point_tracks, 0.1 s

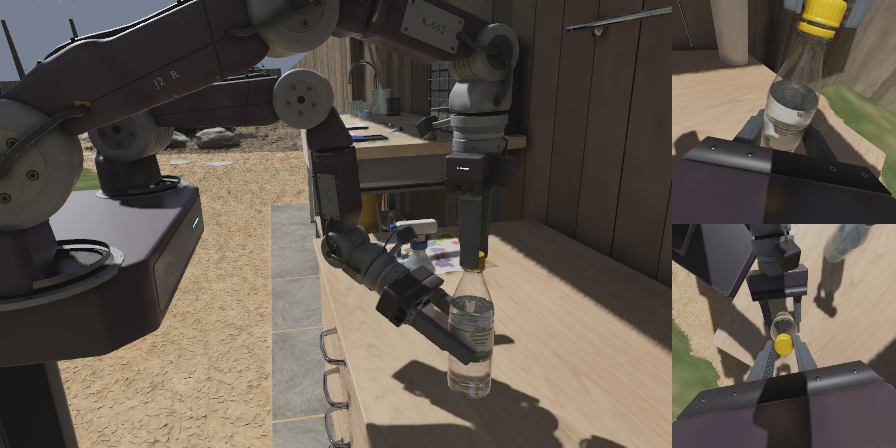R 192 41 647, 5 96 29, 55 -27 79, 30. L 204 175 683, 72 53 -46, -64 25 -72, 59. Camera 452, -5 -96 -29
0: (476.2, 167.1, 0.612)
1: (467.1, 258.5, 0.627)
2: (478.6, 247.0, 0.667)
10: (409.4, 293.4, 0.737)
11: (461.9, 354.4, 0.654)
12: (484.9, 330.9, 0.711)

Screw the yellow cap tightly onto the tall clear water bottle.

0: (476.1, 171.2, 0.613)
1: (467.6, 257.8, 0.643)
2: (478.3, 254.8, 0.652)
10: (409.4, 293.0, 0.737)
11: (463.4, 352.4, 0.658)
12: (483.4, 332.1, 0.708)
